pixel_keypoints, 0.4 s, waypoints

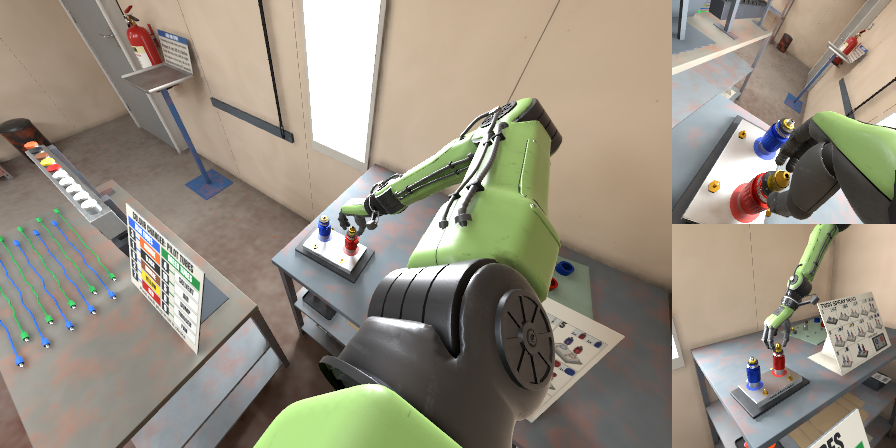R 52 15 829, 1 64 77, -76 -49 42, 32, tips 14 23 124, 23 70 126, 6 70 125, -10 40 66. Base. Head -52 50. Camera 1633, 0 -64 -77

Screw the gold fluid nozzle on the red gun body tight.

R516472484525510503506502492t500500500i500500500m500500500r500500500 B500500500
